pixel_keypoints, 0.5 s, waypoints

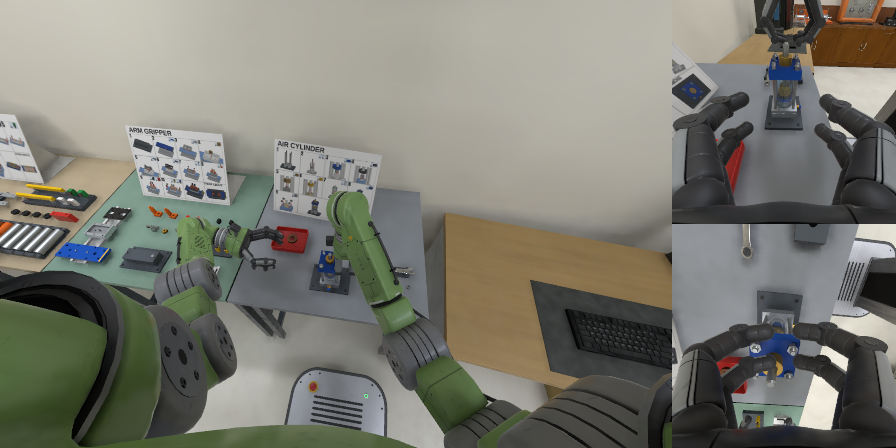R 27 115 744, 0 59 81, -2 81 -59, 16, tips 18 -16 130, 18 16 131, -18 17 131, -18 -16 131. L -193 86 780, 96 26 13, -14 80 -58, 72, tips 18 44 147, 18 -44 147, -18 -43 147, -18 44 146. Base. Camera 843, 0 -59 -81

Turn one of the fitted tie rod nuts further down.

R512514517507537516513555513t500500500i500500500m500500500r500500500 L401524500435556503443523496t500500500i500500500m500500500r500500501 B500500500
